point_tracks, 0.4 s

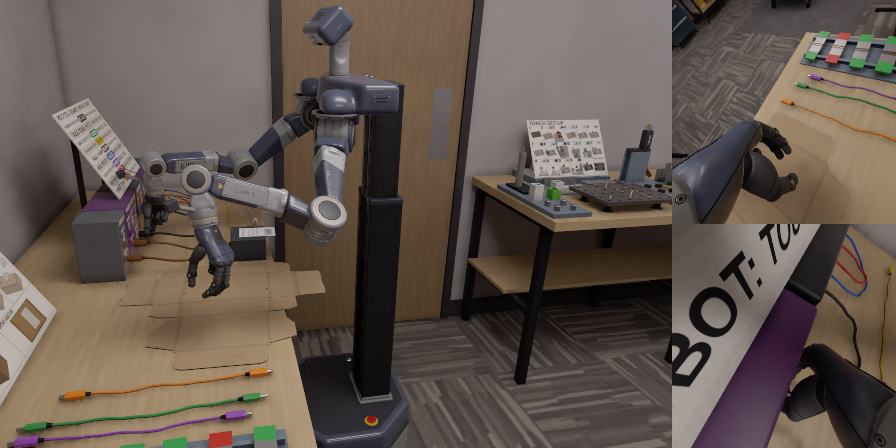R -622 25 1654, -9 99 -9, -14 8 99, 14, tips 16 31 125, 23 60 125, 8 60 126, -10 43 56, -22 42 51. L -301 140 1110, -41 87 26, -85 -47 23, 28, tips 15 -25 124, 24 -68 125, 6 -69 125, -10 -40 66, -21 -39 59. Base. Camera 667, 2 -94 -35
0: (152.1, 195.0, 1.665)
1: (146.4, 230.3, 1.637)
2: (148.8, 231.0, 1.671)
3: (0.016, 0.031, 0.125)
4: (0.023, 0.060, 0.125)
5: (0.008, 0.060, 0.126)
6: (-0.010, 0.043, 0.056)
7: (-0.022, 0.042, 0.051)
10: (218.5, 239.3, 1.079)
11: (191.3, 280.6, 1.116)
12: (208.3, 291.4, 1.105)
13: (0.015, -0.025, 0.124)
14: (0.024, -0.068, 0.125)
15: (0.006, -0.069, 0.125)
16: (-0.010, -0.040, 0.066)
17: (-0.021, -0.039, 0.059)
base: (0.000, 0.000, 0.000)

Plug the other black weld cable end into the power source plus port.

0: (148.8, 195.4, 1.661)
1: (143.4, 230.9, 1.640)
2: (144.9, 231.3, 1.660)
3: (0.019, 0.064, 0.111)
4: (0.021, 0.043, 0.119)
5: (0.005, 0.043, 0.117)
10: (218.3, 239.4, 1.079)
11: (191.2, 280.7, 1.116)
12: (208.2, 291.5, 1.105)
14: (0.023, -0.068, 0.125)
